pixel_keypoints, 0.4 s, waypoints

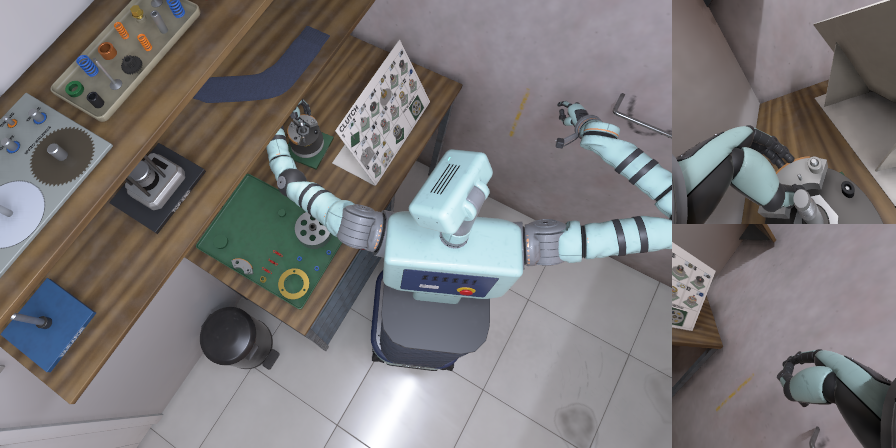R 661 -295 1322, 9 9 99, 1 -100 9, 0, tips 28 65 80, 24 92 102, 4 34 54. L -110 -388 1661, 44 46 77, -28 89 -37, 27, tips 13 -17 104, 20 -57 106, 5 -57 105. Base. Camera 2351, -8 -35 -93

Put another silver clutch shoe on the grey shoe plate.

R744325500t500500500i500500500m500500500 L452308504468347505471336502t503480495i499510497m500509497 B500500500
